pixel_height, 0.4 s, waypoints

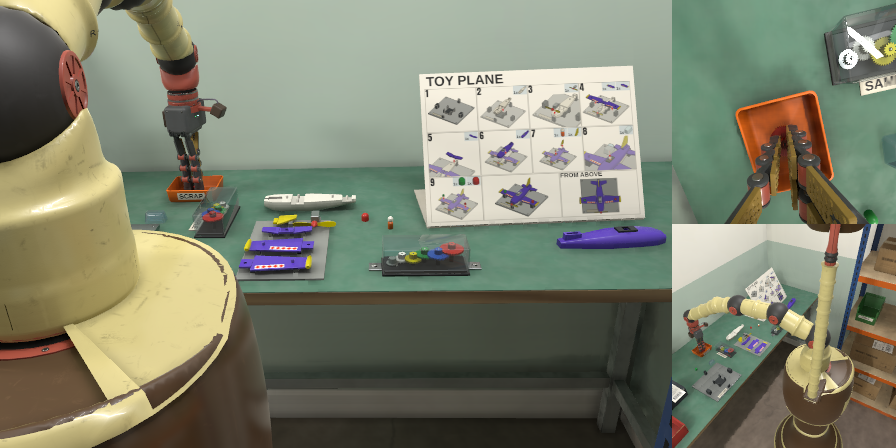R -332 493 1285, 0 100 -1, -24 -1 -97, 7. Camera 525, -2 43 90, 100 4 0

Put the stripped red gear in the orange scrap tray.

R194182028500500500493
